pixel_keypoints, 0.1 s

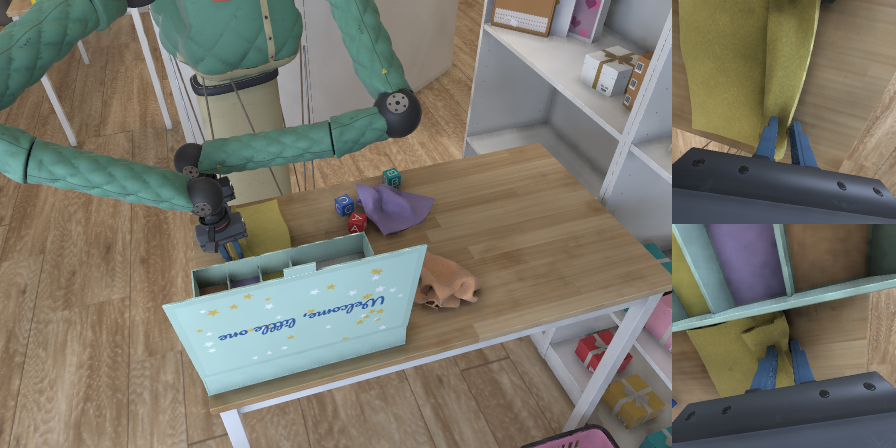R -251 83 1309, 19 69 70, -94 33 -6, 20. L -296 -10 1409, 23 67 70, -94 35 -3, 18. Base. Camera 962, -4 -73 -68

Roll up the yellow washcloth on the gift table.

R383499501406545501394551501 L373446501386497501396490501 B500500500
